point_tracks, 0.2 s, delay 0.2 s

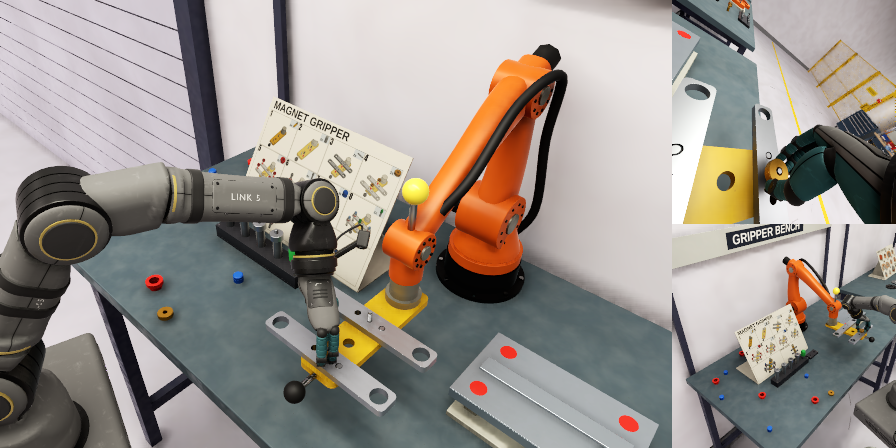R -14 182 781, -1 80 60, 10 59 -80, 20, tips 12 23 104, 17 57 105, 3 55 105. Base. Camera 782, 1 -80 -60
0: (325.4, 287.6, 0.709)
1: (324.5, 336.7, 0.797)
2: (326.9, 358.2, 0.765)
3: (0.012, 0.023, 0.104)
4: (0.017, 0.057, 0.105)
5: (0.003, 0.055, 0.105)
base: (0.000, 0.000, 0.000)

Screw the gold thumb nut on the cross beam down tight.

0: (326.5, 286.9, 0.709)
1: (326.0, 338.3, 0.794)
2: (326.0, 355.5, 0.768)
3: (0.012, 0.022, 0.104)
4: (0.017, 0.056, 0.105)
5: (0.003, 0.054, 0.105)
